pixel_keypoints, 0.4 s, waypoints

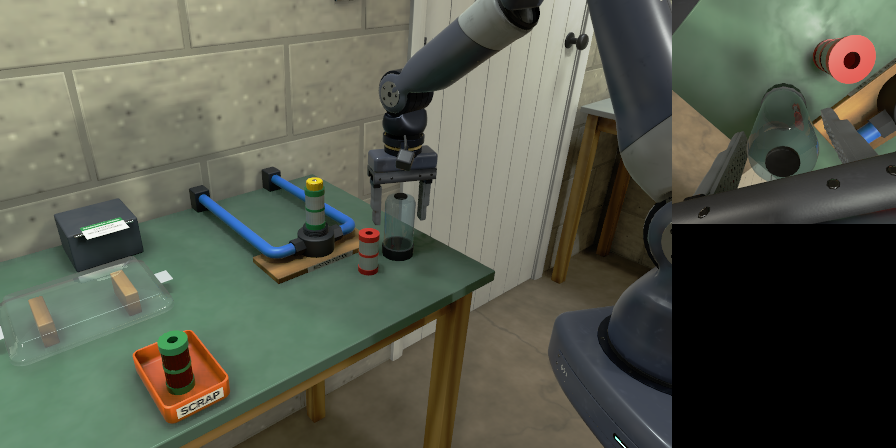R 114 -17 945, 1 89 46, -98 10 -18, 74. Base. Camera 1305, -1 -89 -47

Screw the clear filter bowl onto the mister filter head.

R565391499576482496548487504 B500500500
